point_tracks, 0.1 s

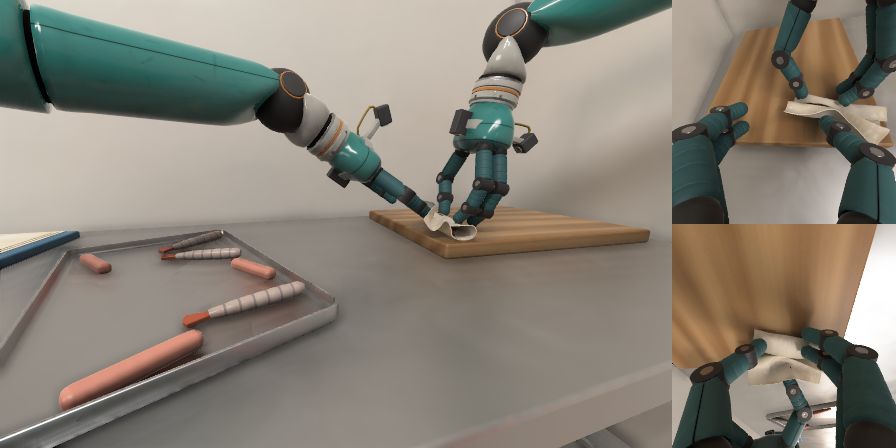R 179 -20 393, -23 95 20, 17 25 -95, 38, tips 0 -28 146, 12 27 147, -12 27 147. L 113 -38 424, 77 48 43, 25 38 -89, 79, tips 0 49 145, 12 -47 147, -12 -48 147. Base. Head -18 12. Camera 958, 0 -98 -21
0: (482.8, 126.7, 0.368)
1: (444.0, 205.8, 0.420)
2: (467.7, 213.6, 0.365)
3: (0.000, -0.028, 0.146)
4: (0.012, 0.027, 0.147)
5: (-0.012, 0.027, 0.147)
10: (350.0, 155.3, 0.373)
11: (422.5, 209.6, 0.380)
12: (391.9, 190.7, 0.468)
13: (0.000, 0.049, 0.145)
14: (0.012, -0.047, 0.147)
15: (-0.012, -0.048, 0.147)
base: (0.000, 0.000, 0.000)
head: (-0.313, 0.209)

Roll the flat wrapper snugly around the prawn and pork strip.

0: (483.0, 128.4, 0.368)
1: (444.2, 207.3, 0.421)
2: (468.2, 215.3, 0.365)
5: (-0.012, 0.029, 0.147)
10: (349.3, 159.3, 0.372)
11: (425.0, 209.5, 0.379)
12: (392.1, 192.2, 0.468)
14: (0.012, -0.048, 0.147)
